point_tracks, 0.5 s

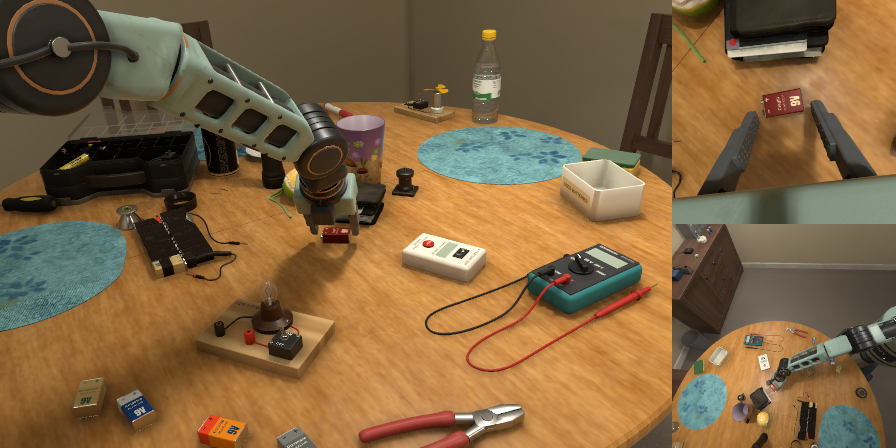R -1 9 1000, 13 51 85, 99 2 -16, 56. Camera 1244, -6 -89 -46
0: (323.6, 187.4, 0.898)
1: (311.2, 228.2, 1.006)
2: (357.4, 229.3, 0.994)

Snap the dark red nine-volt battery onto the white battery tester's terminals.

0: (325.9, 195.3, 0.916)
1: (313.5, 234.2, 1.024)
2: (358.9, 235.1, 1.012)
